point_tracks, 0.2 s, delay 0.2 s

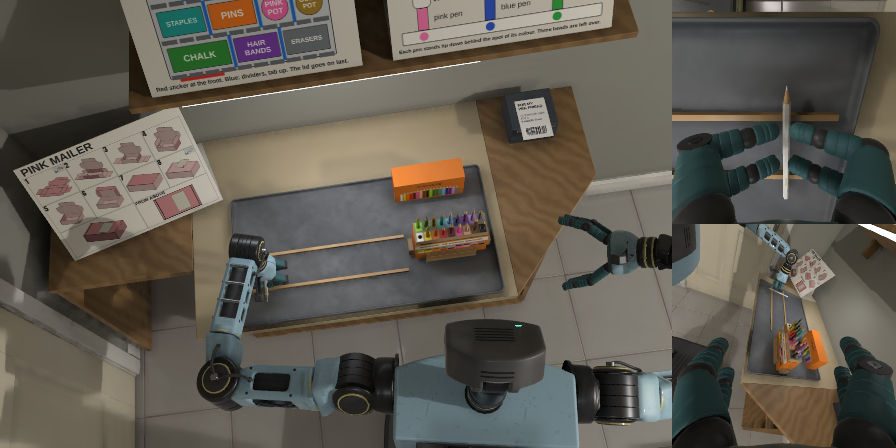R 470 57 1459, -82 2 57, -10 -99 -11, 112, tips 19 -66 131, 19 66 131, -19 66 131, -19 -66 131. L -175 141 1813, 10 39 92, -99 13 6, 7, tips 19 12 109, 19 -12 109, -19 -12 109, -19 12 109. Base. Camera 1729, -10 -38 -92
0: (631.5, 251.4, 1.391)
1: (570.6, 283.2, 1.466)
2: (566.6, 218.7, 1.452)
3: (0.019, -0.066, 0.131)
4: (0.019, 0.066, 0.131)
5: (-0.019, 0.066, 0.131)
6: (-0.019, -0.066, 0.131)
10: (255.2, 263.4, 1.703)
11: (259.7, 280.1, 1.814)
12: (270.5, 278.7, 1.812)
13: (0.019, 0.012, 0.109)
14: (0.019, -0.012, 0.109)
15: (-0.019, -0.012, 0.109)
16: (-0.019, 0.012, 0.109)
base: (0.000, 0.000, 0.000)

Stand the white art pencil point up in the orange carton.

0: (631.4, 251.4, 1.391)
1: (570.6, 283.2, 1.466)
2: (566.5, 218.7, 1.452)
10: (256.1, 266.8, 1.721)
11: (260.5, 283.2, 1.832)
12: (271.1, 281.8, 1.830)
